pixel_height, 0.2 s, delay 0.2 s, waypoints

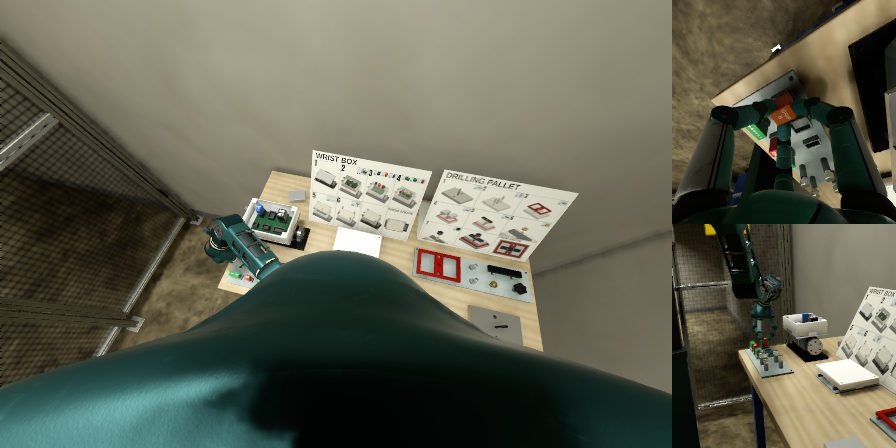R -369 803 262, 0 100 0, 96 0 28, 23, tips 0 -20 152, 17 10 152, -17 10 153. Base. Camera 853, 0 89 45, 100 0 0

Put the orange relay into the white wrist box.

R236258049500500500484t500516492i481488488m519488488
